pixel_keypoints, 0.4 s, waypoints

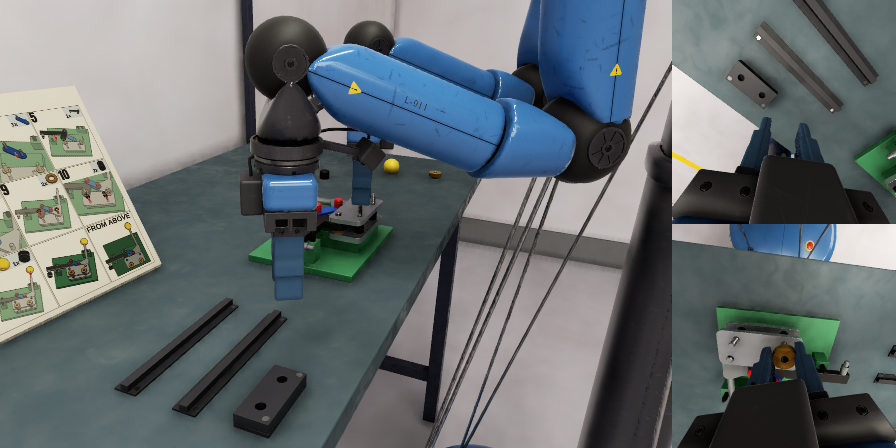R 41 -49 848, -3 93 38, -9 37 -92, 27. L -52 58 561, -3 93 37, -17 -37 91, 32. Base. Camera 379, 3 -93 -37

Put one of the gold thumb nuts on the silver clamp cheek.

R528344502525449498524461505 L450418500449563500453597500 B500500500
